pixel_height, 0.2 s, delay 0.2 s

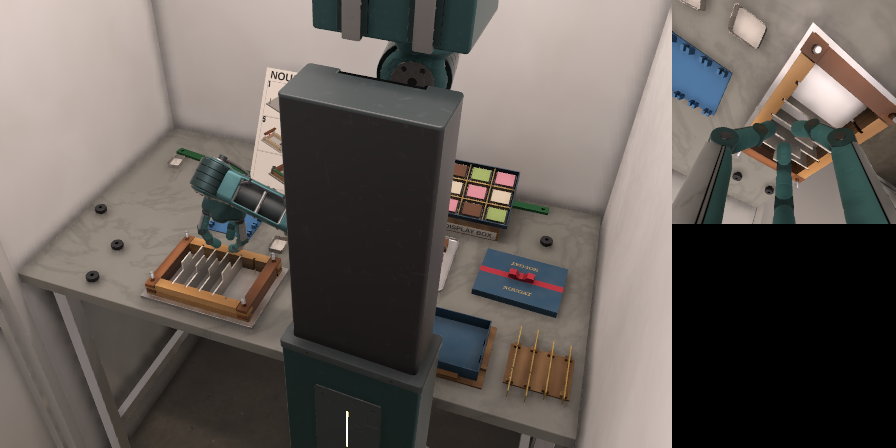R -233 917 1073, -12 99 10, -26 6 -96, 21, tips 0 -19 152, 16 9 152, -17 10 152. Base. Camera 1012, 0 63 78, 100 0 0

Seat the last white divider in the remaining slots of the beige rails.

R229231095500560528500t500500500i501500500m500500500 B500500500
